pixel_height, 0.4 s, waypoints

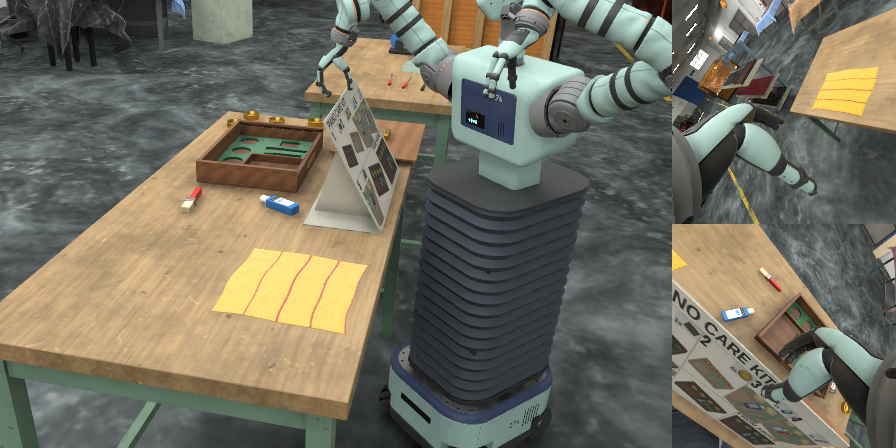R 26 442 1628, 37 93 -6, -91 37 18, 45, tips 13 10 105, 18 68 105, 3 68 105. L 332 322 1245, -1 100 1, 65 0 76, 81, tips 13 10 103, 18 -89 104, 3 -90 105. Base. Camera 725, 2 45 89, 100 -4 0

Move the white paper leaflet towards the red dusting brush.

R342102251500500501499t501500499i500500500m500500500 L500088403
